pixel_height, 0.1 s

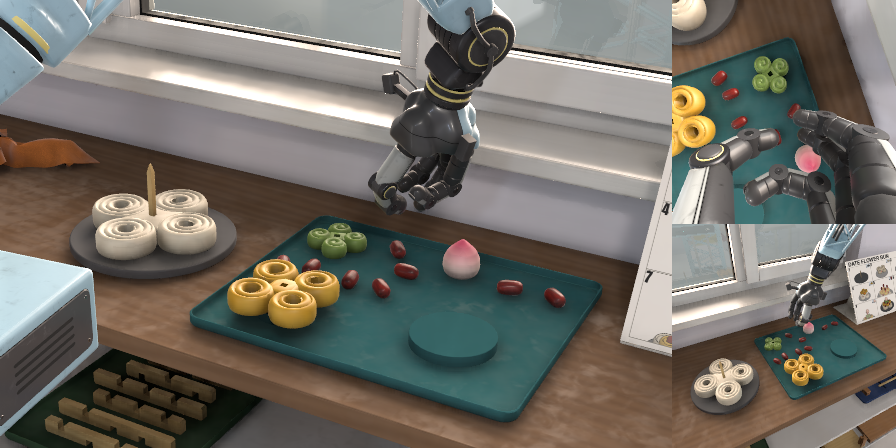R 112 607 1380, -21 94 26, 77 0 63, 25, tips 0 -19 165, 30 19 165, 0 29 178, -30 -25 119. Camera 716, 1 42 91, 100 -2 0

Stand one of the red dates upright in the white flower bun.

R407202105502506502501t500499500i500507502m500500500r500500500
